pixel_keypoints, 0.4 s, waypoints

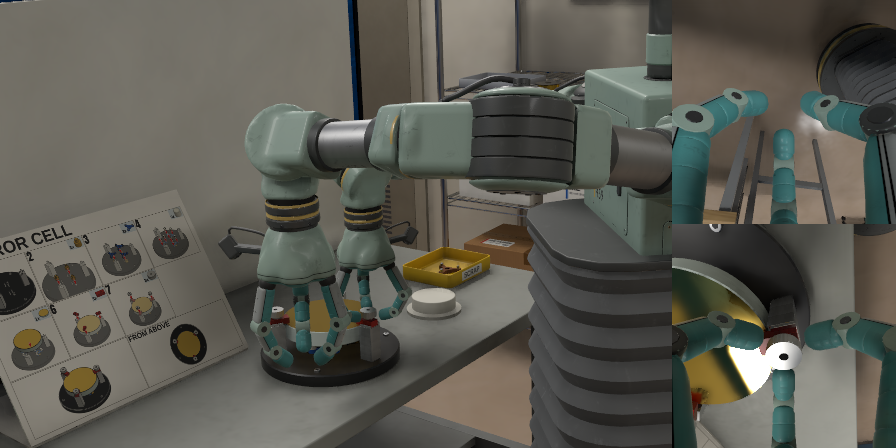R 52 146 1523, 6 96 27, 9 27 -96, 34, tips 0 -25 132, 22 13 132, -21 12 133. L -37 143 1110, 6 96 27, -2 -27 96, 29, tips 0 23 146, 20 -11 147, -19 -11 147. Base. Camera 647, -6 -96 -27

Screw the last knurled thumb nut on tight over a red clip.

R528529499518635489546639510t500500500i499500500m500500500 L459536500467671502466699498t500500500i500500500m500500500 B500500500
